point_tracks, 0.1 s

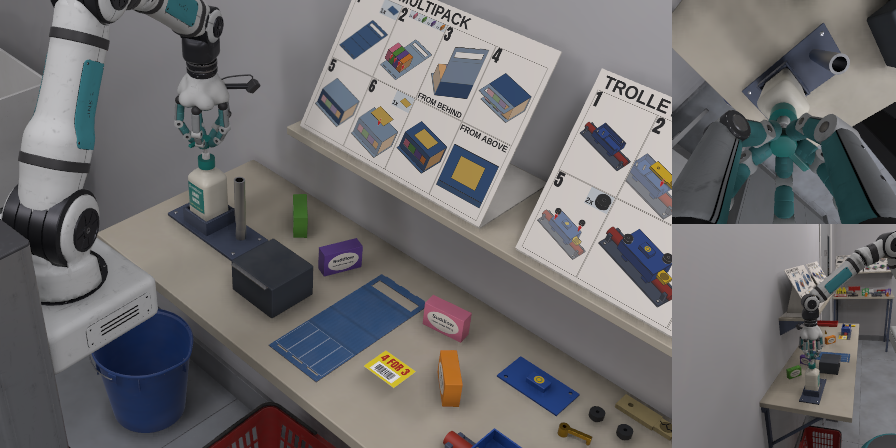R -265 -174 1937, -4 80 60, -74 38 -56, 20, tips 0 -17 145, 16 -5 146, 11 14 146, -11 15 146, -18 -6 146. Base. Camera 1238, 4 -80 -59
0: (201.9, 84.7, 1.866)
1: (212.2, 134.0, 1.948)
2: (196.4, 140.4, 1.926)
3: (0.000, -0.017, 0.145)
4: (0.016, -0.005, 0.146)
5: (0.011, 0.014, 0.146)
6: (-0.011, 0.015, 0.146)
7: (-0.018, -0.006, 0.146)
base: (0.000, 0.000, 0.000)

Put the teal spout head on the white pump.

0: (201.8, 84.0, 1.864)
1: (209.2, 134.7, 1.943)
2: (199.3, 138.6, 1.929)
3: (-0.001, 0.002, 0.132)
4: (-0.013, 0.004, 0.125)
5: (-0.008, -0.012, 0.124)
6: (0.008, -0.010, 0.125)
7: (0.012, 0.005, 0.124)
